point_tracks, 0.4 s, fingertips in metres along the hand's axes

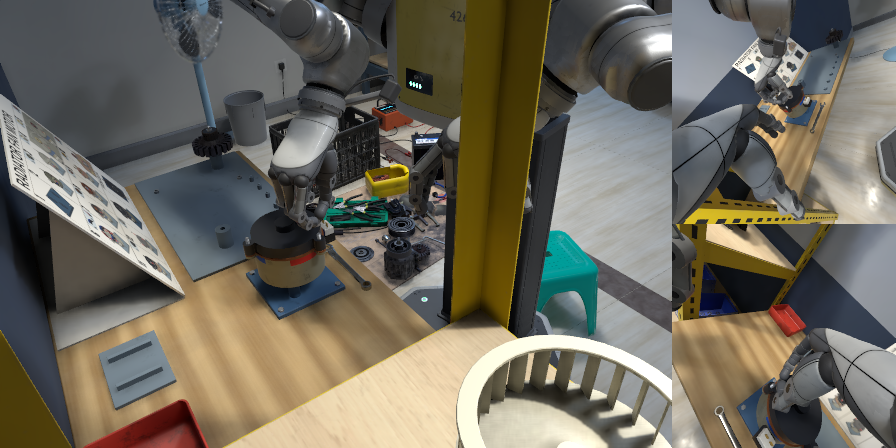R -29 -5 758, 8 82 56, -55 51 -66, 0, tips 18 40 122, 20 60 124, 7 47 73, -11 45 65. L 168 -30 666, 9 82 57, 99 1 -17, 104, tips 9 10 133, 26 -112 134, 7 -112 135, -11 -43 71. Base. Camera 553, -8 -82 -56
0: (304.1, 142.1, 0.691)
1: (318.1, 216.1, 0.765)
2: (309.9, 223.3, 0.752)
3 thumb: (0.018, 0.040, 0.122)
4 index: (0.020, 0.060, 0.124)
5 middle: (0.007, 0.047, 0.073)
6 ring: (-0.011, 0.045, 0.065)
10: (477.5, 107.0, 0.598)
11: (524.1, 199.1, 0.656)
12: (420.7, 198.6, 0.677)
13 thumb: (0.009, 0.010, 0.133)
14 index: (0.026, -0.112, 0.134)
15 middle: (0.007, -0.112, 0.135)
16 ring: (-0.011, -0.043, 0.071)
base: (0.000, 0.000, 0.000)

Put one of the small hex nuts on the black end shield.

0: (305.6, 145.8, 0.692)
1: (319.4, 219.4, 0.766)
2: (311.1, 226.8, 0.753)
3 thumb: (0.018, 0.044, 0.121)
4 index: (0.020, 0.056, 0.122)
5 middle: (0.007, 0.048, 0.072)
10: (477.7, 107.1, 0.598)
11: (524.0, 199.2, 0.656)
12: (421.1, 198.7, 0.677)
13 thumb: (0.008, 0.010, 0.133)
15 middle: (0.007, -0.113, 0.135)
